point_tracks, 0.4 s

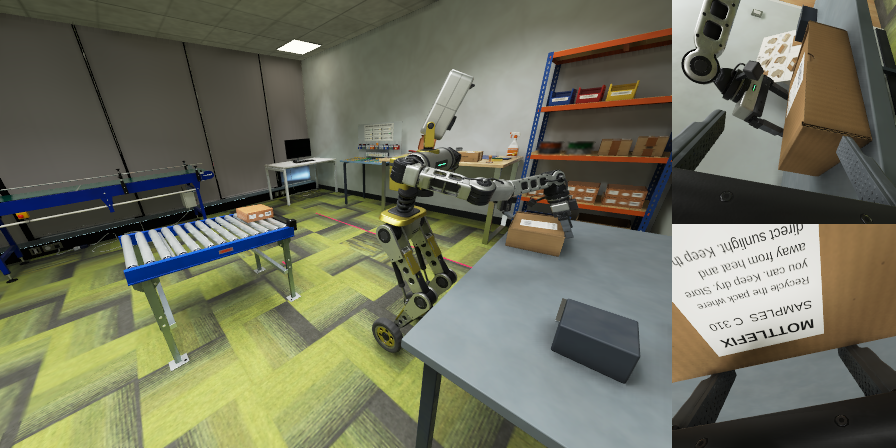R 894 22 919, 38 92 7, 65 -32 69, 100. L 857 -90 1143, -15 37 -92, 6 93 36, 110. Base. Camera 1282, -6 -93 -36
0: (557.8, 199.8, 0.910)
1: (568.0, 234.3, 0.877)
2: (567.4, 223.8, 0.960)
10: (502.0, 197.3, 1.253)
11: (511.5, 216.8, 1.166)
12: (517.2, 190.8, 1.119)
base: (0.000, 0.000, 0.000)

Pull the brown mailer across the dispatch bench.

0: (557.8, 200.0, 0.911)
1: (568.0, 234.5, 0.878)
2: (567.3, 224.0, 0.960)
10: (502.1, 197.4, 1.253)
11: (511.6, 216.9, 1.166)
12: (517.3, 190.9, 1.119)
base: (-0.008, 0.000, 0.000)
